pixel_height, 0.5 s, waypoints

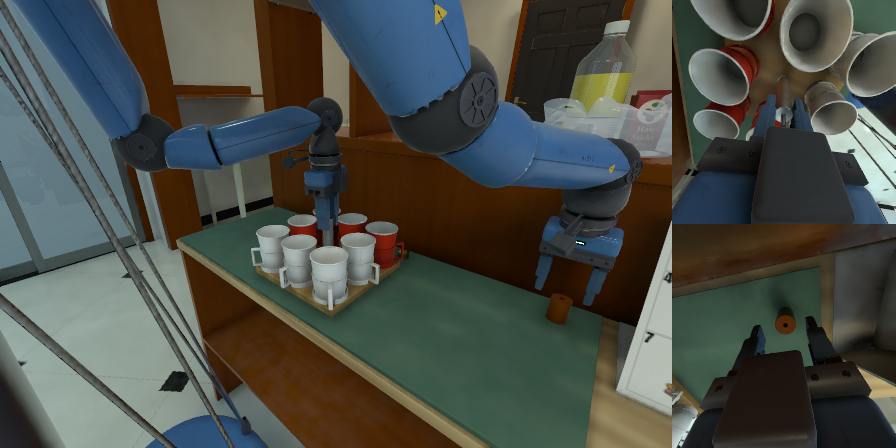R 398 314 449, 9 99 10, 74 0 -67, 59. L -22 257 634, 1 100 -1, -51 0 -86, 25. Base. Camera 393, -1 38 92, 100 2 0

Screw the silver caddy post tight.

R563287079 L326221136501635500496 B500500500
